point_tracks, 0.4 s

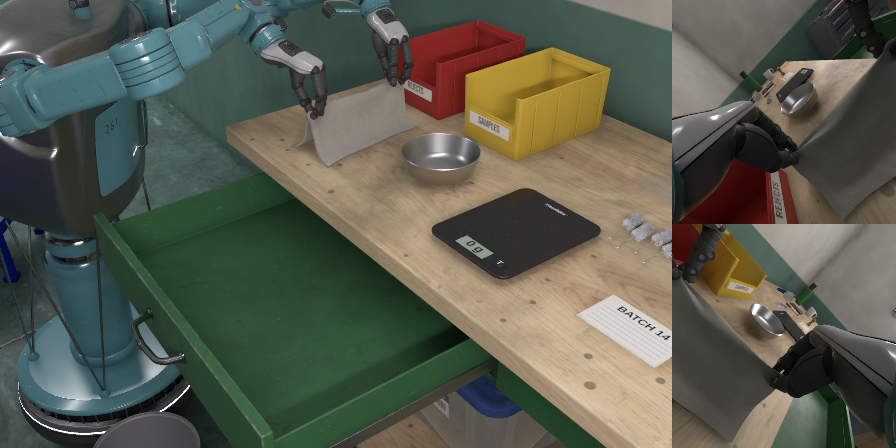R -38 -210 1423, 22 89 40, 75 10 -65, 1, tips 15 35 124, 21 52 126, 4 51 125. L 118 -288 1534, 15 92 35, -50 -24 83, 1, tips 15 -34 125, 22 -49 125, 3 -51 125. Camera 846, -4 -84 -55
0: (298.5, 45.0, 1.375)
1: (310.2, 108.8, 1.430)
2: (318.6, 108.9, 1.416)
3: (0.015, 0.035, 0.124)
4: (0.021, 0.052, 0.126)
5: (0.004, 0.051, 0.125)
10: (386.4, 16.5, 1.492)
11: (391.5, 77.5, 1.543)
12: (397.3, 78.4, 1.525)
13: (0.015, -0.034, 0.125)
14: (0.022, -0.049, 0.125)
15: (0.003, -0.051, 0.125)

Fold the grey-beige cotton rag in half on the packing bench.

0: (307.7, 33.3, 1.319)
1: (328.0, 99.8, 1.363)
2: (336.3, 98.0, 1.349)
3: (0.017, 0.053, 0.118)
4: (0.020, 0.039, 0.121)
5: (0.004, 0.046, 0.123)
10: (397.3, 2.9, 1.444)
11: (408.4, 66.8, 1.481)
12: (414.5, 65.8, 1.464)
13: (0.017, -0.055, 0.118)
14: (0.020, -0.038, 0.121)
15: (0.004, -0.045, 0.122)
